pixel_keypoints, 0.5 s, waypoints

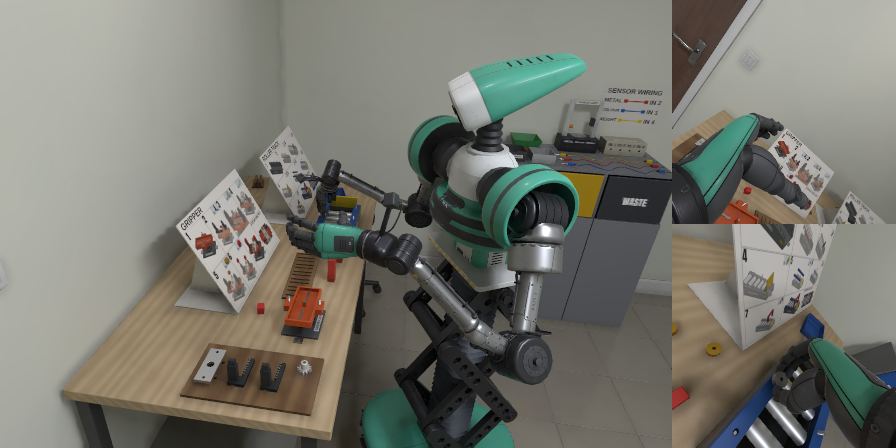R -50 -46 1719, -2 89 46, -16 -46 87, 19, tips 15 30 124, 23 66 125, 6 63 124, -10 43 56, -22 42 51. L -40 -13 1007, -36 -35 86, 93 -12 34, 96, tips 15 12 123, 21 -106 124, 4 -106 125, -13 -107 122, -28 -104 102. Base. Camera 1686, 3 -88 -47

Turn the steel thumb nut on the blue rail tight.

R486435500491481506479478495t500495500i500504500m500505500r500499500l501500500 L501521500 B500500500
